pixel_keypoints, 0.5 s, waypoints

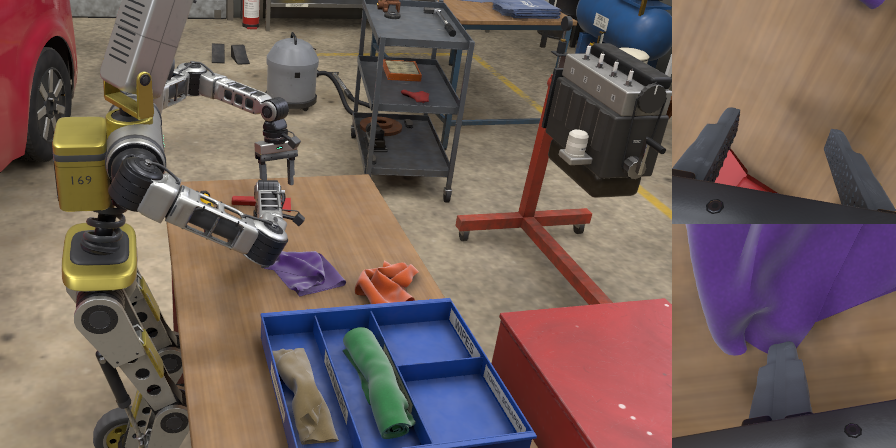R -188 102 2071, -8 87 49, 32 48 -81, 0. L -164 -116 2199, 2 94 35, -88 18 -44, 70. Base. Camera 1130, 7 -87 -49

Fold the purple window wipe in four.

R430499501 L439375500 B500500500
